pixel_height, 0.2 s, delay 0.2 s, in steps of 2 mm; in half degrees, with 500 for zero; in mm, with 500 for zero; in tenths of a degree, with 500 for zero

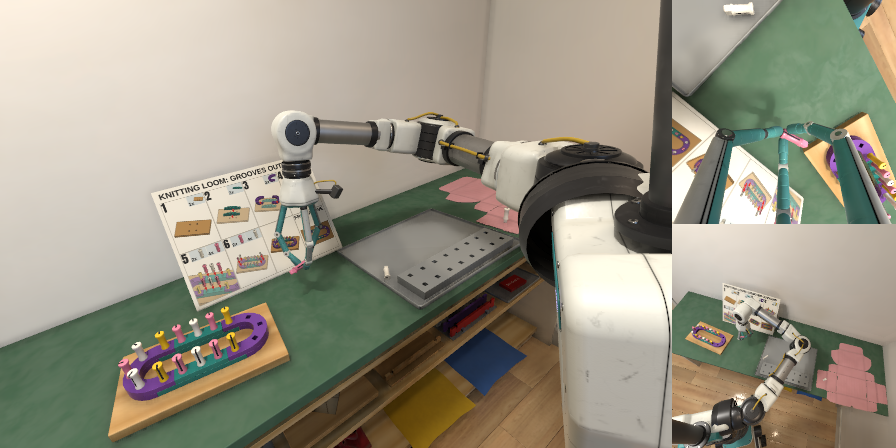R -118 382 598, -8 99 -8, -61 -12 -79, 8, tips 0 -8 198, 10 5 199, -10 4 199. Base. Camera 1271, -5 44 90, 99 11 0

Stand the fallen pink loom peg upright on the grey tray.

R356249446494413530492t500504499i491496497m509497497 B500500500
